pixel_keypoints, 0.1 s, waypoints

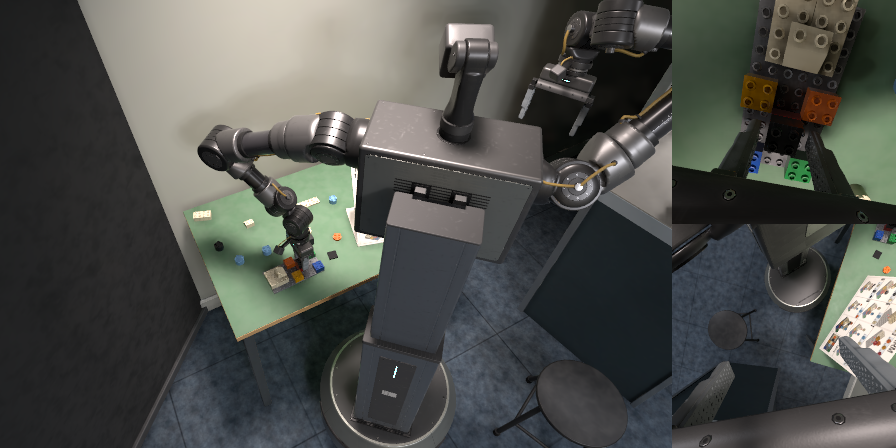R 507 -246 1070, -13 77 62, -84 -42 35, 110. L -119 125 1523, -1 65 76, -50 -66 56, 47. Base. Camera 2022, 1 -65 -76

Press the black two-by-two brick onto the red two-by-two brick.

R732272500737360500683332499 L463520500459542502470566498 B500500500
